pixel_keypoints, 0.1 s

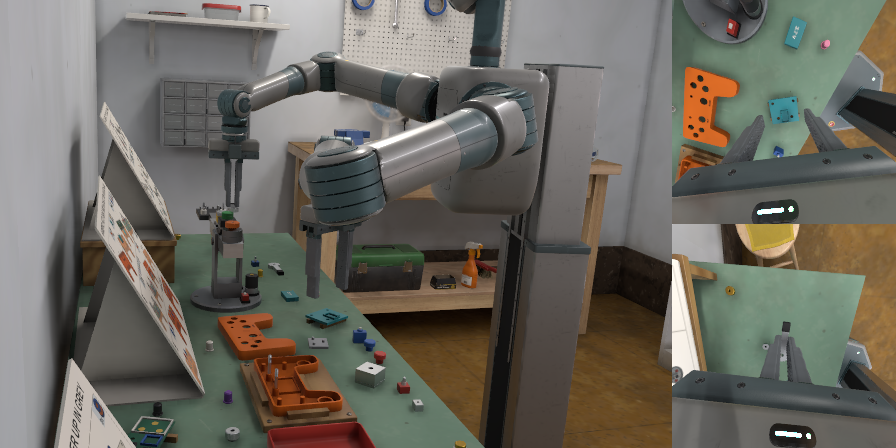R -275 -59 1883, -6 97 23, 98 1 22, 11. L -16 123 1385, -6 97 23, 66 -13 74, 74. Base. Camera 503, 6 -97 -22

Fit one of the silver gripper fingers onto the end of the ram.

R385384461381454462388454461 L494503500507585500474599500 B500500500
